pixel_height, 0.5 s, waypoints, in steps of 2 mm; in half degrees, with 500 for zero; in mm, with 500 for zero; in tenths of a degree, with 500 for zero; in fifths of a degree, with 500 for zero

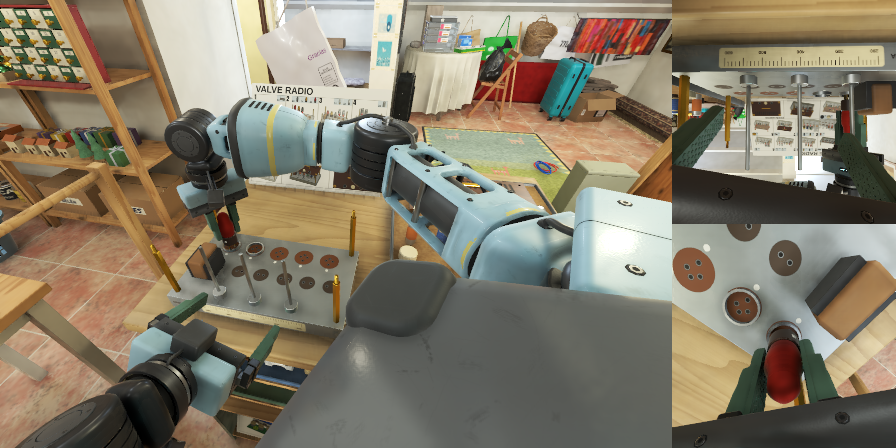R -233 393 450, 0 100 0, -76 0 -64, 30. L -147 368 225, 21 45 87, -92 -20 33, 110. Base. Head -55 40. Camera 1322, 0 64 77, 100 0 0

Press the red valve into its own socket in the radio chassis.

R226231462500500500495 L234317477 B500500500 E500500
